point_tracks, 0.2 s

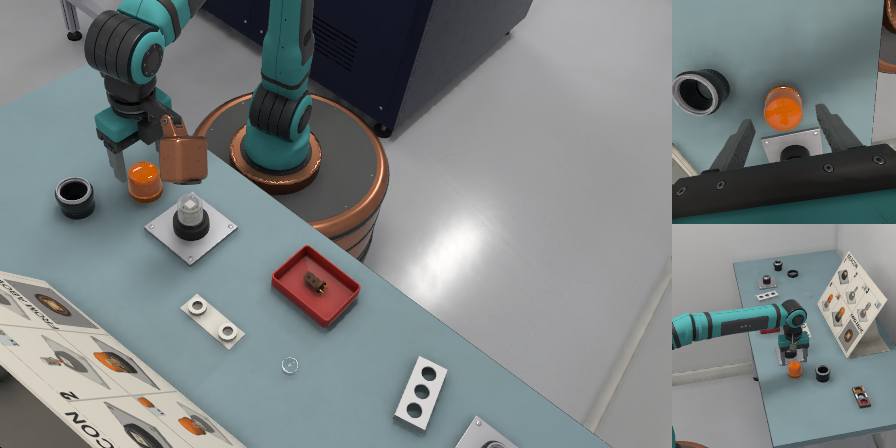R -323 -105 1014, -15 60 78, 61 -57 55, 76. Camera 854, 15 -60 -78
0: (132.5, 105.0, 0.920)
1: (117.1, 174.7, 0.987)
2: (162.5, 145.4, 1.040)

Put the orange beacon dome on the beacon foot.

0: (133.6, 109.3, 0.925)
1: (117.5, 178.8, 0.991)
2: (164.0, 148.6, 1.046)
